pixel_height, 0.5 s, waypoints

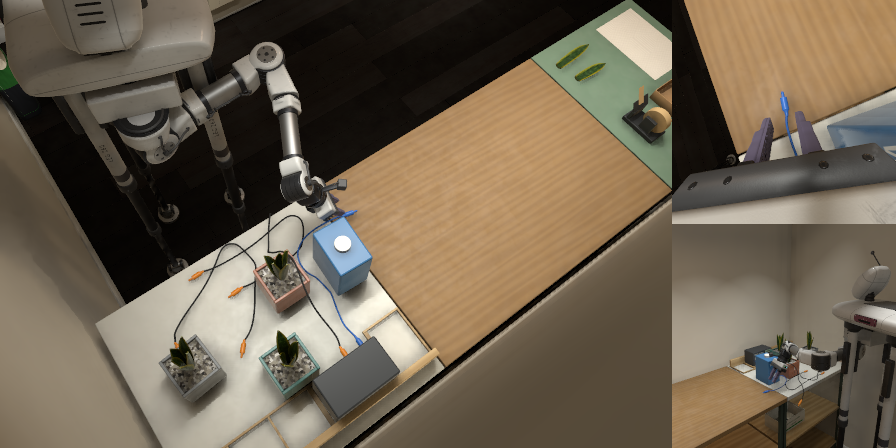R 55 1384 694, 49 85 19, 40 -2 -92, 32. Base. Camera 1465, 3 91 42, 100 -4 0

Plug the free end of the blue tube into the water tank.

R347212016499500498500 B500500500
